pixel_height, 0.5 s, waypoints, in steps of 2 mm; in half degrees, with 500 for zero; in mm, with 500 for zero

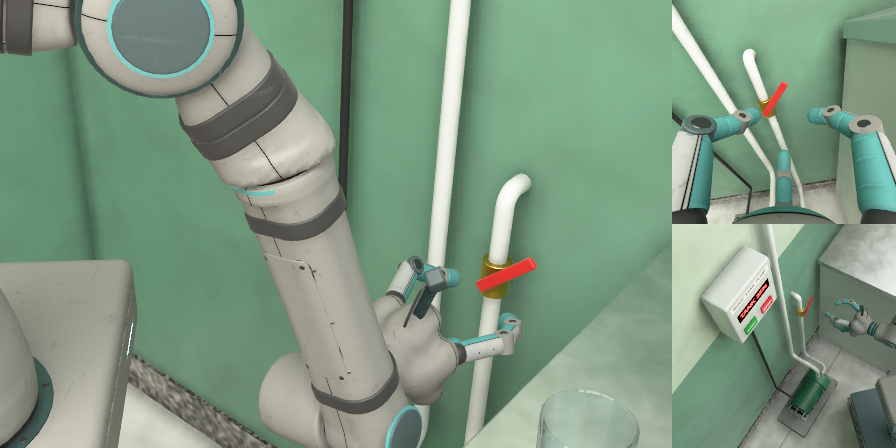R 169 665 876, 63 21 75, 45 68 -57, 75, tips 0 -47 179, 41 24 178, -41 24 179. Camera 1431, 1 53 85, 100 -2 0

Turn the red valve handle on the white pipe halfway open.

R465317383500500500499t500501500i500500500m499500500
